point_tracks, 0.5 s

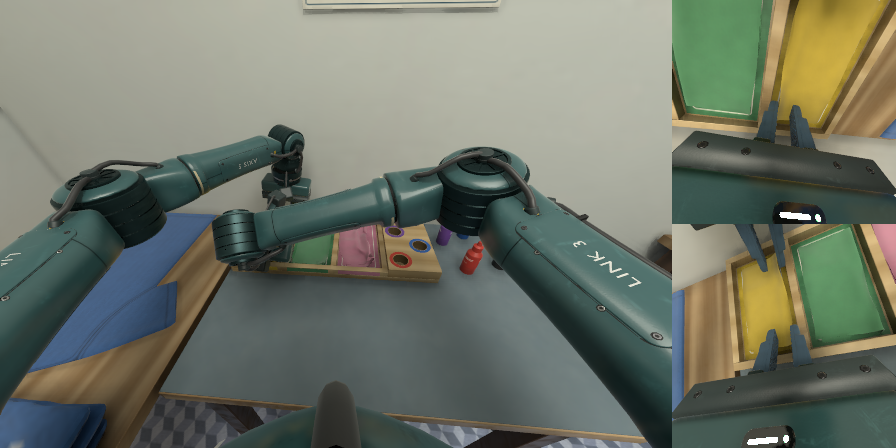R -140 59 505, -5 19 98, 99 14 2, 19. L -131 -14 608, -12 77 63, -99 -14 -2, 18. Base. Head 0 37. Camera 396, 0 -80 -60
0: (257.7, 243.5, 0.387)
1: (264.5, 247.8, 0.505)
2: (281.6, 250.2, 0.505)
10: (286.1, 178.7, 0.532)
11: (279.9, 217.0, 0.608)
12: (293.8, 219.0, 0.609)
base: (0.000, 0.000, 0.000)
head: (0.000, 0.649)

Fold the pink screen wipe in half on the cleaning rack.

0: (253.0, 236.8, 0.369)
1: (261.6, 243.1, 0.487)
2: (281.1, 245.4, 0.487)
10: (285.0, 170.4, 0.517)
11: (278.9, 210.8, 0.594)
12: (295.0, 212.9, 0.594)
